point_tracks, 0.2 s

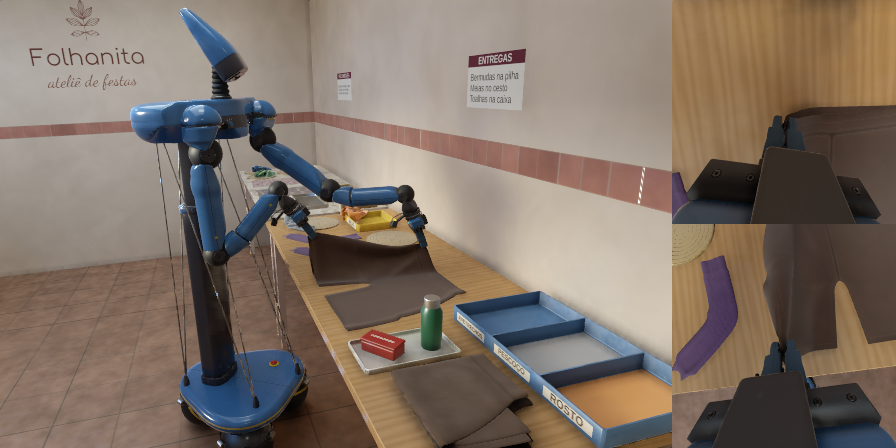R -93 42 1862, 55 75 37, 28 26 -92, 9. L 354 80 1940, 37 88 28, 8 27 -96, 8. Base. Camera 720, -4 -96 -28
0: (293.4, 210.6, 1.817)
1: (310.4, 232.8, 1.875)
2: (312.2, 234.8, 1.848)
10: (412.5, 216.5, 1.906)
11: (423.0, 243.8, 1.926)
12: (421.2, 241.6, 1.953)
base: (0.000, 0.000, 0.000)

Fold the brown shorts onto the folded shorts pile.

0: (293.3, 210.6, 1.817)
1: (310.5, 232.8, 1.874)
2: (312.1, 234.7, 1.850)
10: (412.5, 216.5, 1.906)
11: (423.0, 243.7, 1.927)
12: (421.3, 241.6, 1.953)
base: (0.006, -0.009, 0.000)
